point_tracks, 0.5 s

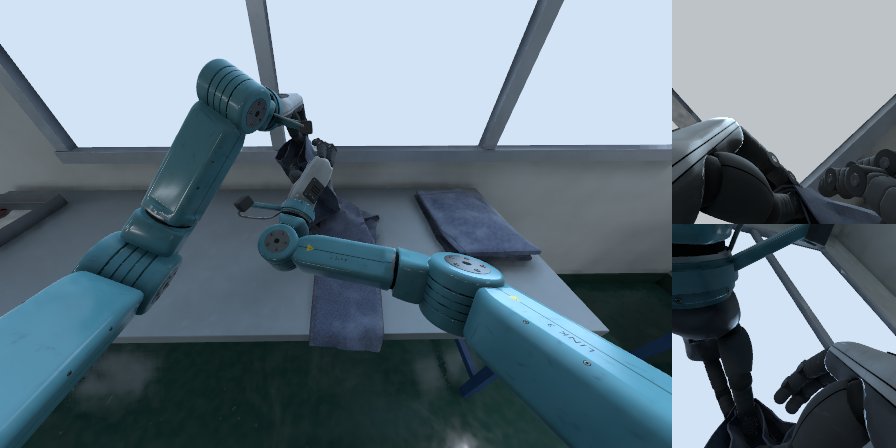R -64 -152 489, -24 -66 71, 80 -55 -24, 43, tips 15 18 124, 21 76 125, 4 77 125. L -78 -194 509, 14 35 93, -12 93 -34, 0, tips 17 -40 125, 22 -53 126, 6 -47 126. Base. Head 0 40. Camera 556, 0 -77 -64
0: (315.6, 182.9, 0.404)
1: (294.7, 162.3, 0.497)
2: (317.0, 144.3, 0.481)
3: (0.015, 0.018, 0.124)
4: (0.021, 0.076, 0.125)
5: (0.004, 0.077, 0.125)
10: (281.8, 90.1, 0.398)
11: (299.9, 141.2, 0.505)
12: (301.4, 134.1, 0.512)
13: (0.017, -0.040, 0.125)
14: (0.022, -0.053, 0.126)
15: (0.006, -0.047, 0.126)
base: (0.000, 0.000, 0.000)
head: (0.000, 0.699)

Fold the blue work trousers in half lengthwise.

0: (321.2, 180.9, 0.410)
1: (301.2, 159.6, 0.502)
2: (319.9, 144.5, 0.489)
3: (0.015, 0.023, 0.124)
4: (0.021, 0.072, 0.125)
5: (0.004, 0.074, 0.125)
10: (281.8, 89.8, 0.397)
11: (299.9, 141.0, 0.505)
12: (301.4, 133.9, 0.512)
13: (0.019, -0.071, 0.110)
14: (0.018, -0.030, 0.115)
15: (0.005, -0.037, 0.119)
